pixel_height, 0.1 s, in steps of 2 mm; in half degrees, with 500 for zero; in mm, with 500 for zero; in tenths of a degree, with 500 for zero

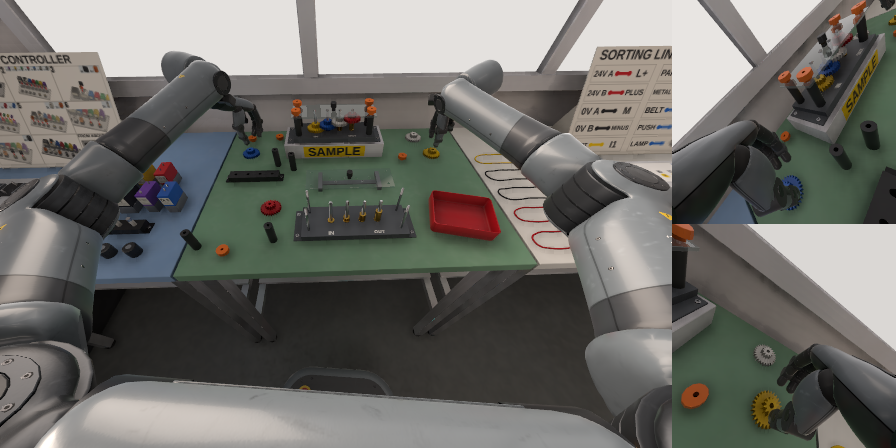R 320 388 663, 0 100 -1, 16 1 99, 33, tips 16 23 124, 26 72 125, 6 72 124, -13 40 67. L -258 366 637, 1 100 0, -38 0 -92, 33, tips 17 -22 124, 26 -71 125, 6 -72 125, -13 -40 67. Base. Camera 1250, 0 78 62, 100 0 0

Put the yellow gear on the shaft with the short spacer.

R435137431500500500501t500500500i500500500r500500500 L245136436501496501501t500500500i500500500m500500500r500500499 B500500500
